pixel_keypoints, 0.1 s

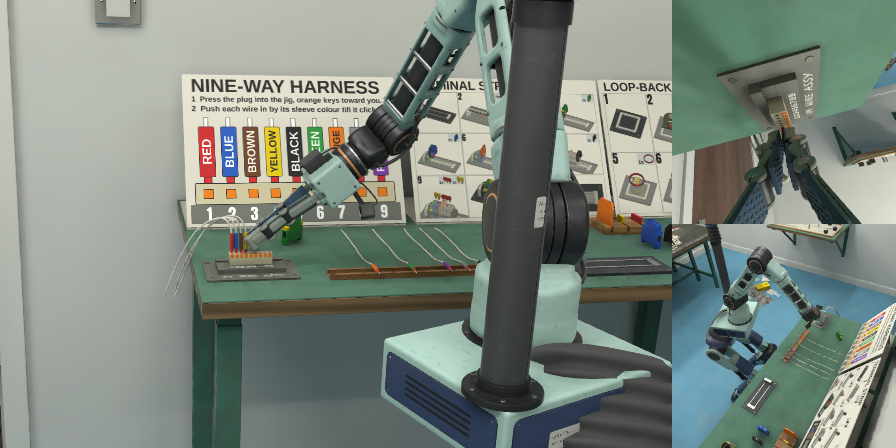R -128 20 1535, -78 62 0, 23 29 -93, 5. Base. Camera 520, 5 -96 -28

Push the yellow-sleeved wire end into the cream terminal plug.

R477451501420518500421523503 B500500500
